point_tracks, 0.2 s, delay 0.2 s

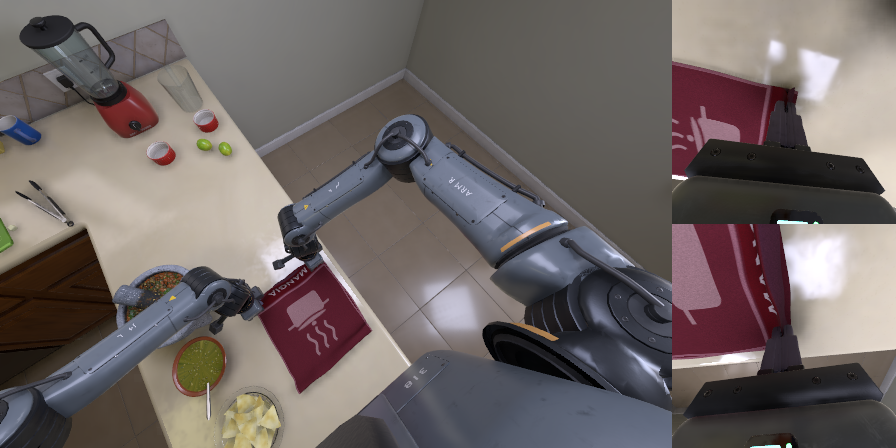R -85 123 816, 0 37 93, -63 -72 29, 3. L -250 251 766, 0 37 93, -63 -72 29, 3. Base. Camera 840, 0 -36 -93
0: (305.7, 250.2, 0.704)
1: (311.9, 262.3, 0.812)
2: (307.7, 257.1, 0.819)
10: (242.1, 299.6, 0.654)
11: (253.9, 299.5, 0.769)
12: (257.7, 305.5, 0.763)
base: (0.000, 0.000, 0.000)

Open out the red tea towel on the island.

0: (314.5, 258.7, 0.642)
1: (320.0, 270.8, 0.750)
2: (315.0, 264.2, 0.757)
10: (243.4, 312.4, 0.594)
11: (255.8, 309.8, 0.709)
12: (260.3, 317.1, 0.702)
